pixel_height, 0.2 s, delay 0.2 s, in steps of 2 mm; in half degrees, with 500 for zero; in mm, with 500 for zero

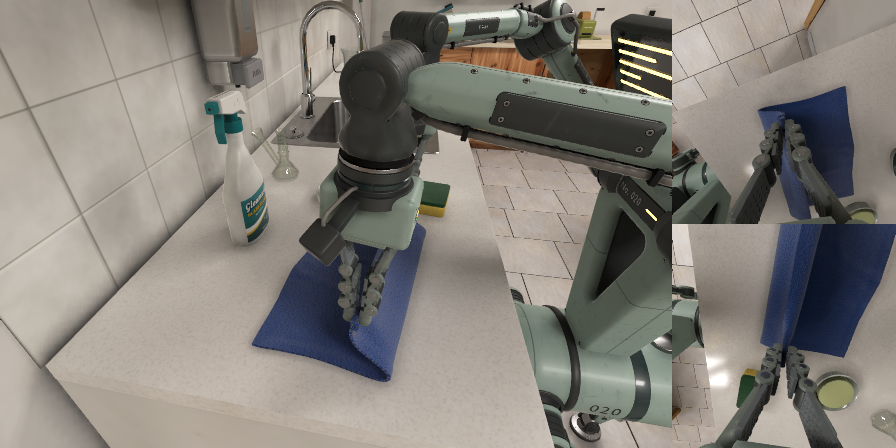R 112 303 544, 1 100 0, -94 1 33, 7. L 22 304 281, -5 100 2, -94 -6 34, 5. Camera 1320, -1 56 83, 100 2 0

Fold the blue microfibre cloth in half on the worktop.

R357199493501500501497 L296309492502500504495
